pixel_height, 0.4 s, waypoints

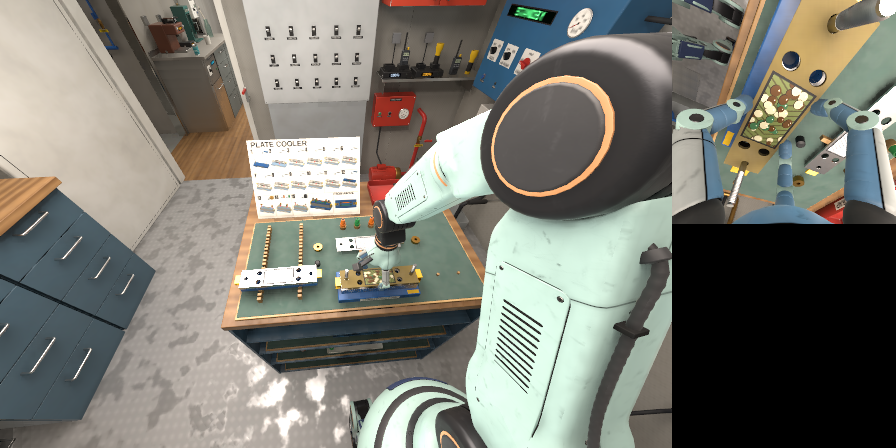R 127 604 338, 0 100 0, -9 0 100, 69, tips 0 -47 147, 34 22 146, -34 22 147. Base. Head -5 49. Camera 680, 0 75 66, 100 0 0

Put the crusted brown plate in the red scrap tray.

R377270084500500500485t500516497i497490498m504492498 B500500500
